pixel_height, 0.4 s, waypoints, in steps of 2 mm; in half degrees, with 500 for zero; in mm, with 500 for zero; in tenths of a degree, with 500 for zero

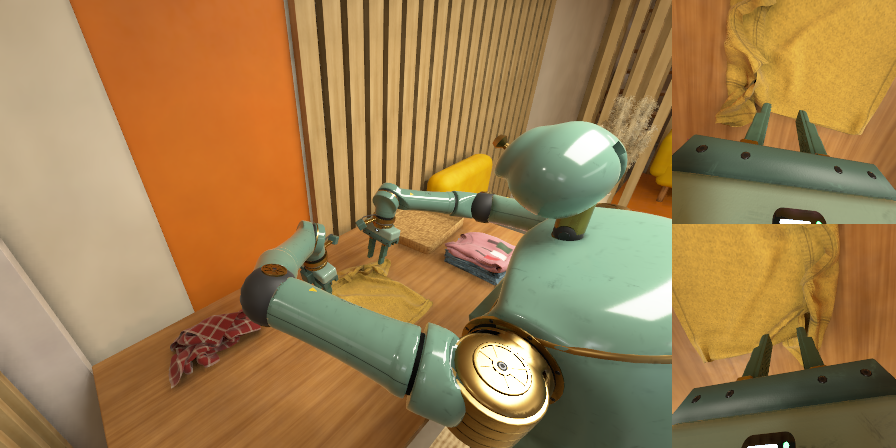R 91 609 829, -18 98 -6, -66 -8 75, 35. L -76 607 678, 7 98 17, 66 8 -75, 36. Base. Camera 1477, -3 50 87, 100 6 0

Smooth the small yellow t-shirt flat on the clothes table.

R398263434500501492500 L336308433492499501500 B500500500
